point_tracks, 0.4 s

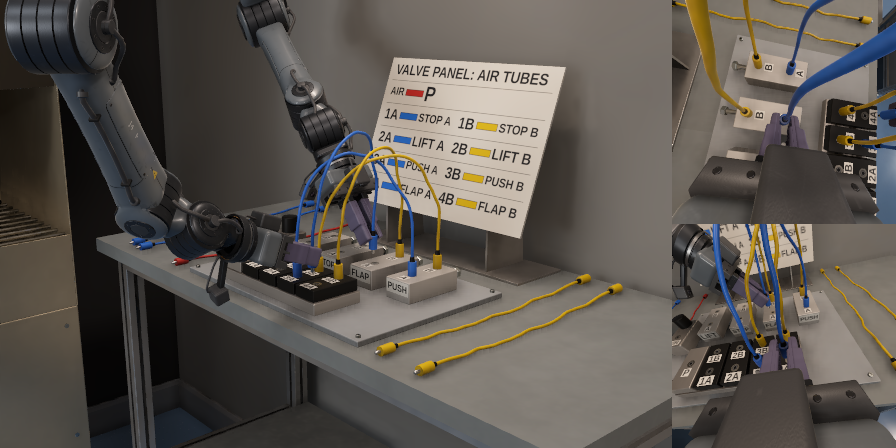R -44 47 1288, 72 18 67, 64 19 -74, 13. L 56 19 1426, 39 89 -25, -77 17 -61, 13. Base. Camera 472, -1 -97 -25
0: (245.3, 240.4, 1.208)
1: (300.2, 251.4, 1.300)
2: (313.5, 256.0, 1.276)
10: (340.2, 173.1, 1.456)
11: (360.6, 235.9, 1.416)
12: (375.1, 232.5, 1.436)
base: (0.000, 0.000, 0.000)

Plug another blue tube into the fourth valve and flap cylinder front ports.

0: (250.4, 250.8, 1.215)
1: (307.2, 261.9, 1.303)
2: (315.2, 264.8, 1.288)
10: (342.3, 179.8, 1.455)
11: (365.7, 242.1, 1.420)
12: (374.4, 239.9, 1.432)
